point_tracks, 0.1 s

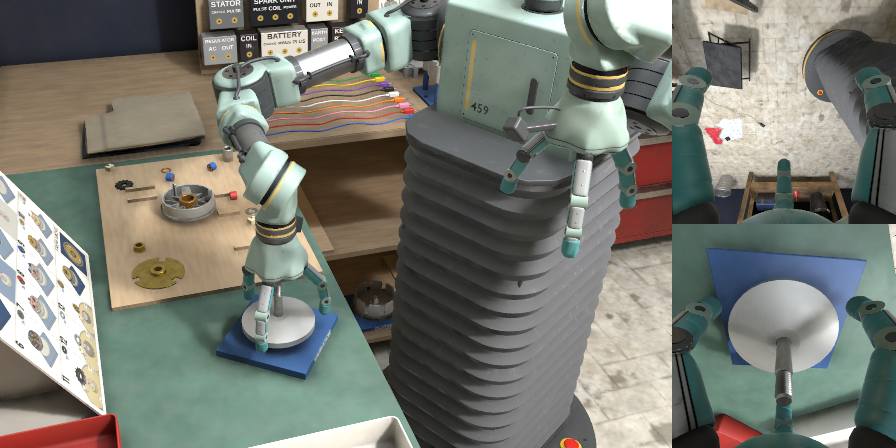R -91 142 1194, -2 84 54, 70 39 -60, 130, tips 0 -73 147, 63 36 146, -63 36 147. L 278 -19 903, -2 84 54, -73 -38 56, 142, tips 0 82 147, 71 -41 147, -71 -41 147. Base. Camera 1601, 2 -84 -54
0: (275.6, 250.0, 1.129)
1: (247.6, 291.5, 1.238)
2: (309.8, 335.7, 1.149)
3: (0.000, -0.073, 0.147)
4: (0.063, 0.036, 0.146)
5: (-0.063, 0.036, 0.147)
10: (587.6, 114.9, 0.838)
11: (509.0, 183.0, 0.949)
12: (632.1, 233.5, 0.858)
13: (0.000, 0.082, 0.147)
14: (0.071, -0.041, 0.147)
15: (-0.071, -0.041, 0.147)
base: (0.000, 0.000, 0.000)

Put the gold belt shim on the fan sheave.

0: (275.1, 224.2, 1.105)
1: (246.6, 268.7, 1.214)
2: (310.0, 312.2, 1.124)
3: (0.000, -0.074, 0.147)
4: (0.064, 0.037, 0.147)
5: (-0.064, 0.036, 0.147)
10: (587.8, 114.8, 0.838)
11: (509.2, 183.0, 0.949)
12: (632.3, 233.4, 0.858)
